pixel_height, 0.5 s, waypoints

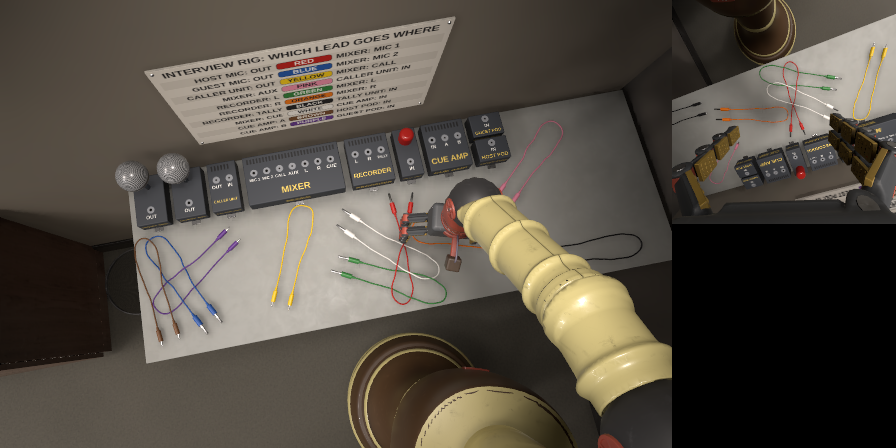R 211 987 183, 0 100 0, -99 0 10, 132. Base. Camera 1294, -1 98 21, 100 1 0

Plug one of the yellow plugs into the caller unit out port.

R436236306500500500500 B459589500
